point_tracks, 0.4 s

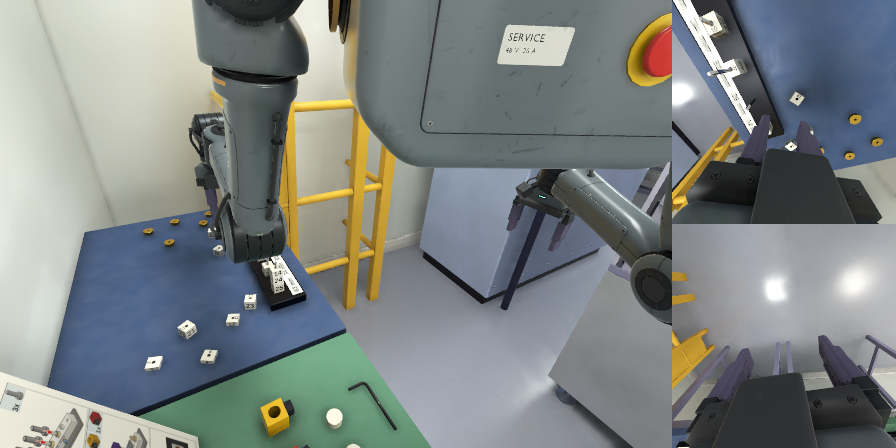R 479 26 794, -3 87 50, 56 43 -71, 94. L -294 -38 855, -3 87 49, -100 -4 2, 40. Base. Camera 538, 3 -87 -50
0: (549.2, 188.4, 0.734)
1: (509.4, 223.5, 0.835)
2: (555.6, 244.9, 0.754)
10: (215.8, 164.7, 0.796)
11: (211.6, 208.1, 0.855)
12: (234.2, 208.9, 0.854)
base: (0.000, 0.000, 0.000)

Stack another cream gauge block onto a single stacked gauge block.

0: (549.2, 188.5, 0.734)
1: (509.5, 223.6, 0.835)
2: (555.7, 244.9, 0.754)
10: (203.2, 165.5, 0.864)
11: (199.2, 206.0, 0.921)
12: (221.1, 205.7, 0.927)
